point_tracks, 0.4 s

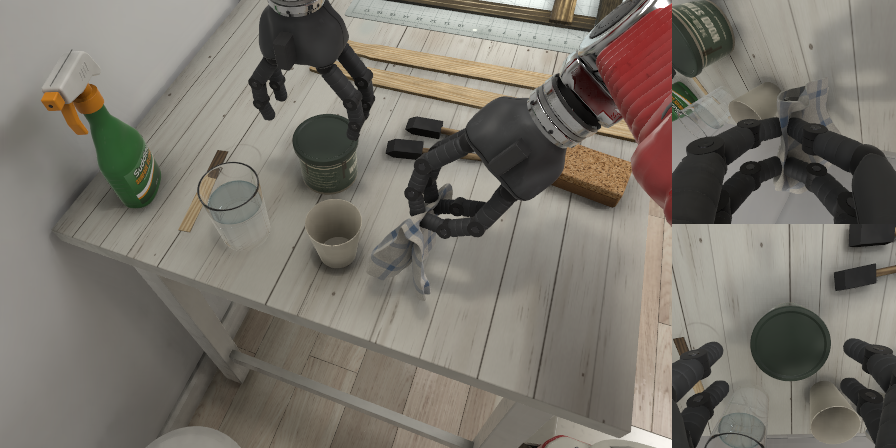R -26 -142 630, 8 56 83, 93 27 -27, 97, tips 18 -57 147, 18 56 147, -18 57 147, -18 -57 147. L 101 -18 539, -56 47 68, 65 76 1, 0, tips 18 8 144, 18 -6 143, -18 -7 144, -18 7 143. Camera 561, -8 -56 -82
0: (301.0, 24.5, 0.531)
1: (272.4, 100.0, 0.646)
2: (358.0, 119.1, 0.614)
3: (0.018, -0.057, 0.147)
4: (0.018, 0.056, 0.147)
5: (-0.018, 0.057, 0.147)
6: (-0.018, -0.057, 0.147)
10: (521.0, 140.4, 0.458)
11: (435.8, 213.0, 0.539)
12: (423.7, 198.8, 0.539)
13: (0.018, 0.008, 0.144)
14: (0.018, -0.006, 0.143)
15: (-0.018, -0.007, 0.144)
16: (-0.018, 0.007, 0.143)

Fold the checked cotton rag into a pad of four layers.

0: (300.7, 24.9, 0.531)
1: (272.0, 100.3, 0.646)
2: (357.9, 119.4, 0.614)
4: (0.018, 0.057, 0.147)
10: (521.6, 133.5, 0.461)
11: (436.5, 212.2, 0.536)
12: (424.2, 197.9, 0.537)
13: (0.018, -0.019, 0.126)
14: (0.018, 0.030, 0.116)
15: (-0.018, 0.030, 0.116)
16: (-0.018, -0.030, 0.116)
